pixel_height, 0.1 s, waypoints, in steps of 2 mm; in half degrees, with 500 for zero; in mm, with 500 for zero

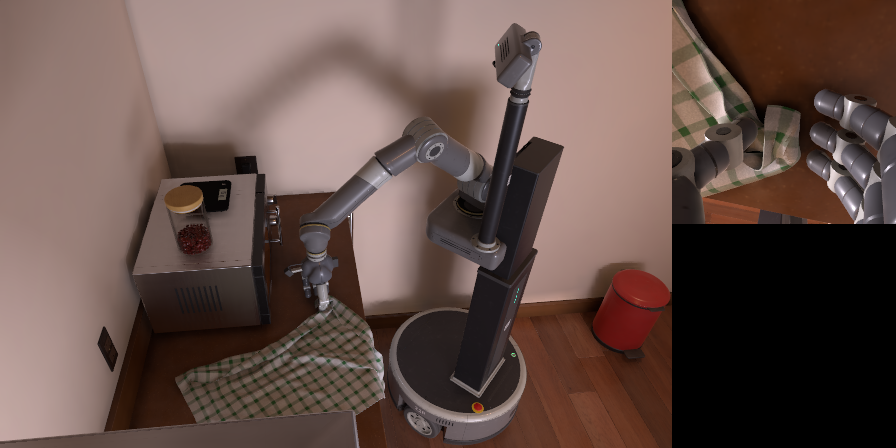R -70 1216 1100, 1 100 -5, -26 5 96, 46, tips 0 -35 176, 30 34 178, 0 34 178, -30 34 178. Camera 2166, -1 64 77, 100 1 0

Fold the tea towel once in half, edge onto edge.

R318298473500500500501t500500500i500500500m500500500r500500500
